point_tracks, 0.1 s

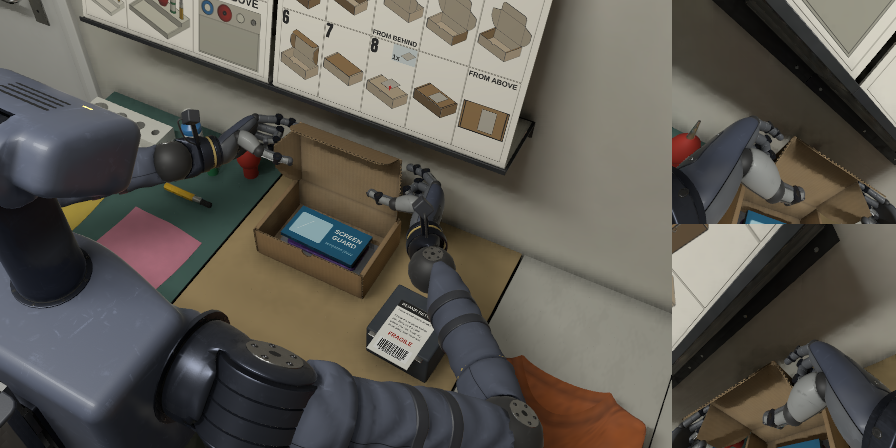R 102 -75 1307, -63 -42 65, 76 -51 41, 53, tips 15 0 125, 15 93 125, 6 43 75, -10 40 66, -21 39 59. L -83 -151 1378, 97 24 4, -16 75 -64, 53, tips 15 0 124, 15 -93 125, 6 -43 74, -10 -40 66, -21 -39 59. Base. Camera 1135, -2 -65 -76
0: (442.5, 208.1, 1.229)
1: (377.5, 190.6, 1.292)
2: (407.9, 170.4, 1.322)
3: (0.015, 0.000, 0.125)
4: (0.015, 0.093, 0.125)
5: (0.006, 0.043, 0.075)
6: (-0.010, 0.040, 0.066)
7: (-0.021, 0.039, 0.059)
10: (227.0, 125.4, 1.373)
11: (286.2, 155.1, 1.354)
12: (294.1, 128.1, 1.401)
13: (0.015, 0.000, 0.124)
14: (0.015, -0.093, 0.125)
15: (0.006, -0.043, 0.074)
16: (-0.010, -0.040, 0.066)
17: (-0.021, -0.039, 0.059)
base: (0.000, 0.000, 0.000)

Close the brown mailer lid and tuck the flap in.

0: (438.2, 204.5, 1.232)
1: (373.7, 187.3, 1.296)
2: (404.1, 167.2, 1.326)
4: (0.015, 0.094, 0.125)
5: (0.006, 0.043, 0.074)
6: (-0.010, 0.041, 0.066)
10: (231.9, 125.8, 1.371)
11: (291.4, 155.5, 1.352)
12: (299.0, 128.6, 1.399)
